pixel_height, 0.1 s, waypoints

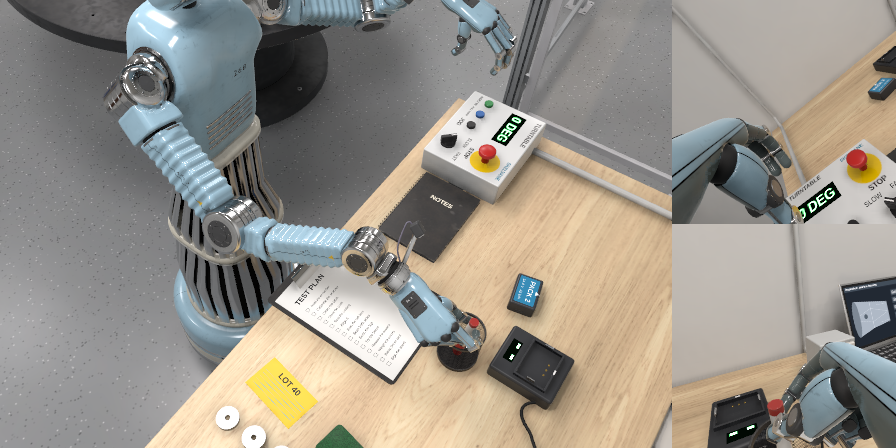R 240 1062 542, 65 70 28, 40 0 -92, 0, tips 17 73 126, 17 102 127, 7 69 66, -10 65 58, -22 62 51. L 306 935 1141, 0 100 0, -81 0 59, 84, tips 16 -39 127, 25 -139 128, 6 -139 127, -11 -140 122, -28 -143 106. Camera 1189, 0 81 59, 100 1 0

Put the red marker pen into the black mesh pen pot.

R469326127500500500502t500496502i500505500m500500500r500500500l501500500 L475057254500500500501t500500500i500499500m500499500r500500500l500500500
